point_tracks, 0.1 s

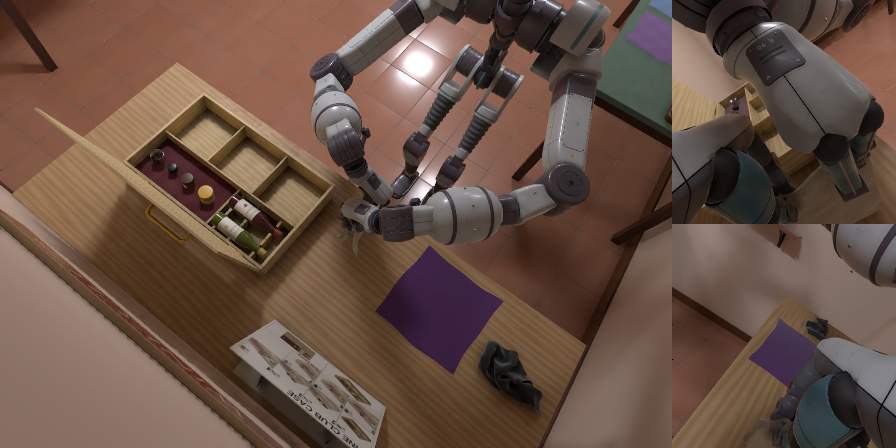R 113 -61 1345, -8 40 91, 78 59 -19, 0, tips 19 44 154, 30 61 154, 6 61 154. L 57 1 1307, -8 39 92, 78 59 -19, 0, tips 22 -44 154, 29 -63 155, 6 -64 155. Base. Camera 2197, 8 -40 -91
0: (378.2, 184.5, 1.235)
1: (369.1, 201.3, 1.347)
2: (374.3, 205.1, 1.343)
3: (0.019, 0.044, 0.154)
4: (0.030, 0.061, 0.154)
5: (0.006, 0.061, 0.154)
10: (359.3, 206.2, 1.197)
11: (356.8, 225.4, 1.305)
12: (351.5, 221.5, 1.309)
13: (0.022, -0.044, 0.154)
14: (0.029, -0.063, 0.155)
15: (0.006, -0.064, 0.155)
base: (0.000, 0.000, 0.000)

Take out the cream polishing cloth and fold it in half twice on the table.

0: (376.4, 183.1, 1.233)
1: (367.4, 200.0, 1.345)
2: (372.6, 203.8, 1.341)
3: (0.022, 0.062, 0.148)
4: (0.029, 0.052, 0.151)
5: (0.007, 0.057, 0.152)
10: (357.4, 204.8, 1.195)
11: (355.1, 224.2, 1.303)
12: (349.8, 220.2, 1.307)
13: (0.023, -0.063, 0.149)
14: (0.029, -0.051, 0.151)
15: (0.006, -0.058, 0.153)
